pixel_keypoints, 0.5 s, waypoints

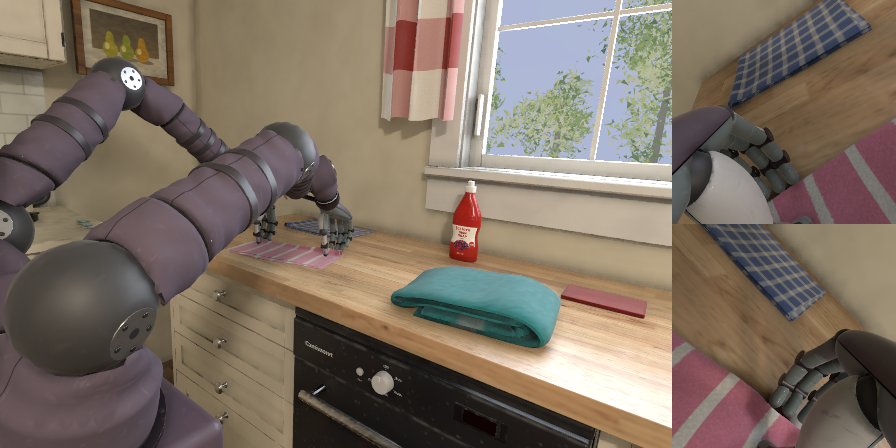R -19 72 1144, -4 98 21, 41 -17 90, 30, tips 15 20 139, 21 65 140, 4 65 140, -13 65 136, -28 68 121. L -223 42 1239, -4 98 21, -41 17 -90, 30, tips 15 -19 140, 21 -64 141, 4 -64 141, -13 -65 136, -28 -68 121. Camera 326, 4 -98 -21

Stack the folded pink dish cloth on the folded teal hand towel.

R494476500489541504495536496t500506500i500496500m500496500r500493500l500494500 L427464501423523505431519496t500494500i500507500m500506500r500506500l500506500
